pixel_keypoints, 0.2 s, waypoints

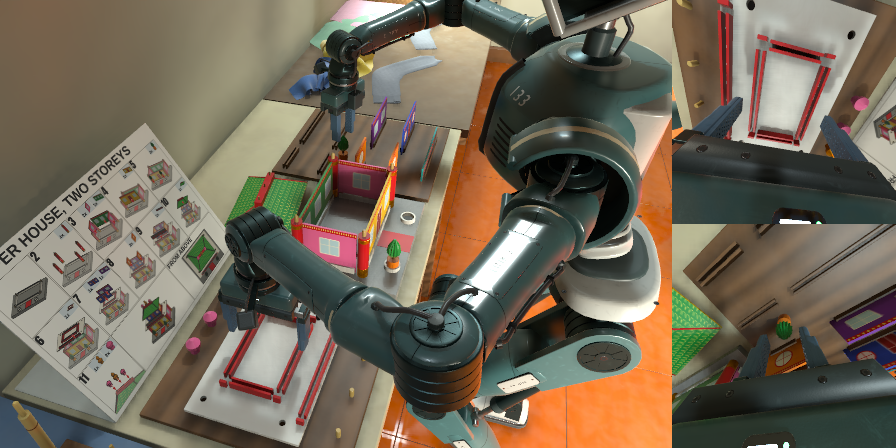R 17 -223 1274, 0 76 65, 61 -52 60, 42. L -108 171 837, 0 75 66, -95 -20 23, 110. Base. Camera 749, 0 -76 -65

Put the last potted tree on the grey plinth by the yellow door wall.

R506307514497383511514365514 L424582499 B499500500
